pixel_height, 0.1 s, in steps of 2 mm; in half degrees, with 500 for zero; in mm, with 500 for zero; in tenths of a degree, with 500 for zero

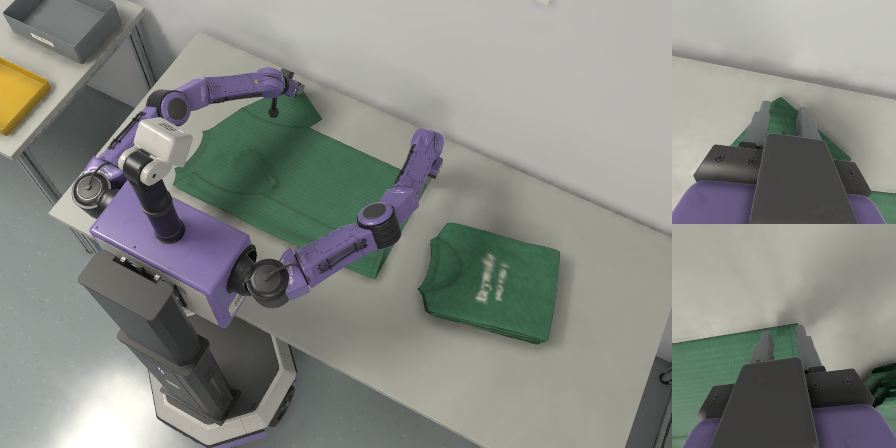R 266 1747 1049, 6 99 12, 88 0 -47, 34. L -124 1743 1381, 30 77 57, 88 0 -47, 39. Base. Camera 2582, 0 89 45, 100 -1 0

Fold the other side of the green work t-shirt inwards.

R421177412 L293087413500500500500 B500500500
